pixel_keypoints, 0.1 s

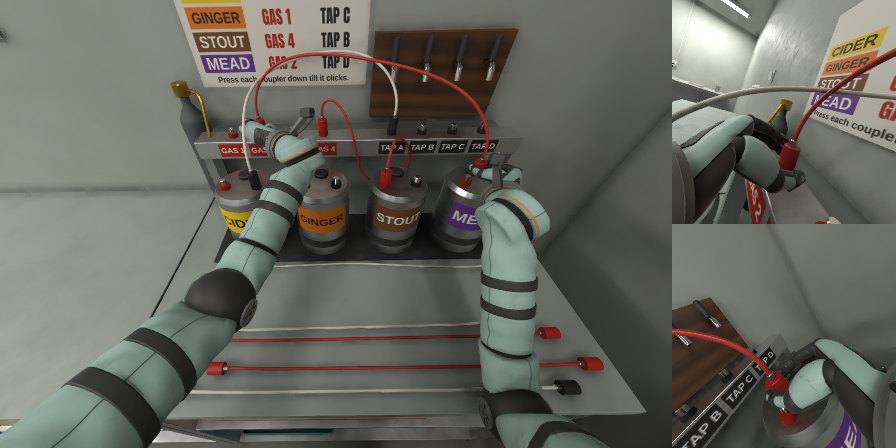R 303 -121 521, -25 -51 83, 97 -17 19, 17, tips 13 23 104, 18 51 106, 4 53 105. L -179 -237 602, -13 -48 87, 96 14 22, 33, tips 13 -17 104, 18 -62 106, 3 -62 105. Base. Head 0 32. Camera 534, -2 -70 -71

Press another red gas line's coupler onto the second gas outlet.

R693446501638415504647413498t502517495i499488496m500496499 L418365497439357498412348496t500500500i500500500m500500500 B500500500
